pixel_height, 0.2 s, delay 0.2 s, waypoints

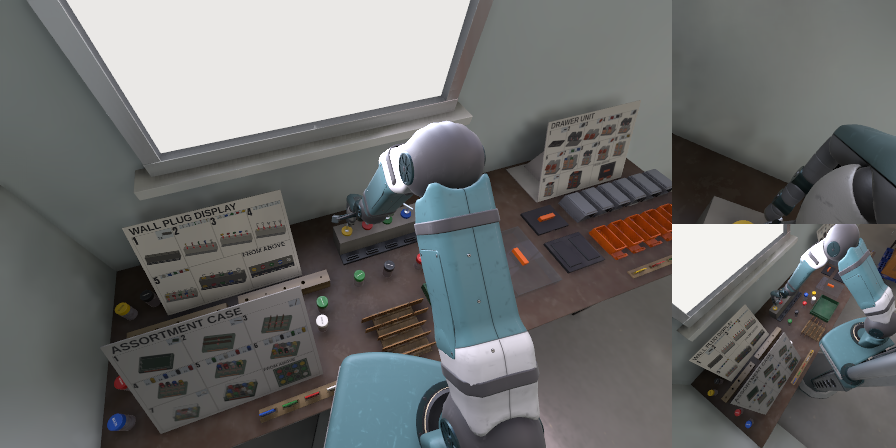R 42 775 564, -15 99 0, -4 -1 100, 0, tips 12 35 124, 17 50 125, 6 43 71. Base. Camera 910, 0 82 58, 100 0 0

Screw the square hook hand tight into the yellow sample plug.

R349220131499516512501t504505499i500501499m500500500 B499500501
